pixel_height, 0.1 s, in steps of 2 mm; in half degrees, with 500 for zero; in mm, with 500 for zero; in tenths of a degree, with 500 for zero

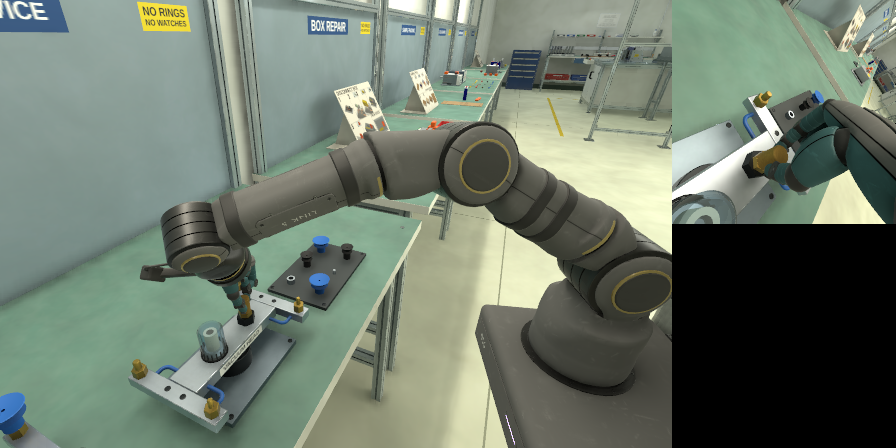R -148 380 439, 2 100 2, 13 -2 99, 6, tips 11 26 104, 14 51 105, 6 38 52. Base. Camera 1301, 0 48 88, 100 0 0

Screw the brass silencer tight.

R243300460500501500501t500498500i499501499m500500500 B500500500
